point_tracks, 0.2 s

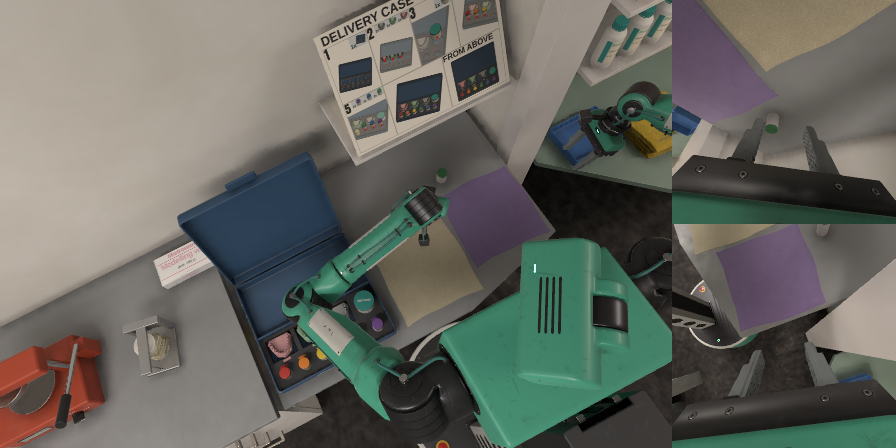R 621 -178 1257, -28 46 84, -27 -88 40, 52. L 256 -65 1336, 24 -12 96, -95 -21 21, 50. Base. Camera 1365, -14 -37 -92
0: (608.0, 125.4, 1.157)
1: (579.7, 166.1, 1.243)
2: (566.9, 143.3, 1.272)
10: (424.7, 202.9, 1.220)
11: (414.9, 196.9, 1.343)
12: (440.1, 202.1, 1.328)
base: (0.000, 0.000, 0.000)

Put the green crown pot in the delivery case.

0: (608.0, 125.4, 1.156)
1: (579.7, 166.1, 1.243)
2: (566.9, 143.4, 1.272)
10: (437.9, 195.2, 1.234)
11: (425.0, 189.5, 1.356)
12: (450.5, 192.1, 1.343)
